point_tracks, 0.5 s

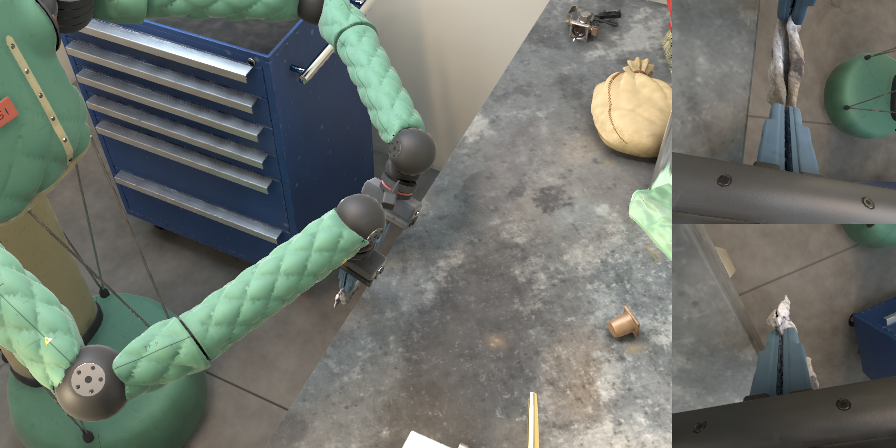R 21 113 1620, -9 57 81, -81 -52 28, 2. L 69 41 1675, -35 84 41, -82 -49 29, 2. Camera 1310, -7 -66 -75
0: (353.2, 247.7, 1.523)
1: (350.9, 285.9, 1.617)
2: (341.5, 279.6, 1.623)
10: (393.6, 191.4, 1.625)
11: (365.4, 241.3, 1.678)
12: (375.0, 247.0, 1.671)

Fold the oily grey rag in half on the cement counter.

0: (405.1, 276.4, 1.487)
1: (389.6, 303.4, 1.591)
2: (382.2, 295.6, 1.594)
10: (444.6, 214.3, 1.589)
11: (403.8, 254.9, 1.649)
12: (413.4, 263.4, 1.644)
